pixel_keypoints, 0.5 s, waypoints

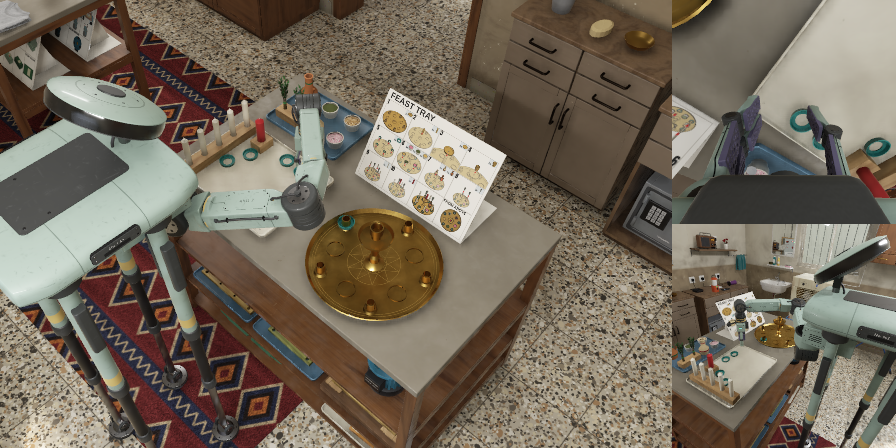R -77 -175 2062, 0 64 77, -100 -4 4, 60. Base. Camera 2377, 1 -63 -78

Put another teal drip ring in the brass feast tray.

R462367531476412527452405532 B500500500
